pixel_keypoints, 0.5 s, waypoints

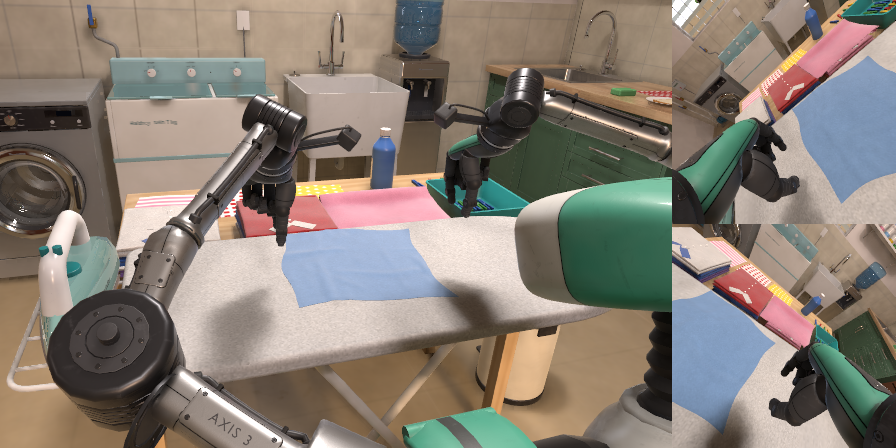R 207 -36 852, -3 91 42, -23 -42 88, 23, tips 15 20 124, 15 72 125, 6 43 74, -10 40 66, -21 39 59. L -91 8 803, -3 91 42, 22 42 -88, 27, tips 15 -18 125, 15 -75 125, 6 -44 74, -10 -40 66, -21 -39 60. Camera 1339, 4 -90 -43

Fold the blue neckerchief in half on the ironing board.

R589421587586522582577505584t500499500i500503500m500500501r500500501l501500500 L455428600457535594454516594t500499500i500499500m500500501r500500500l500500500
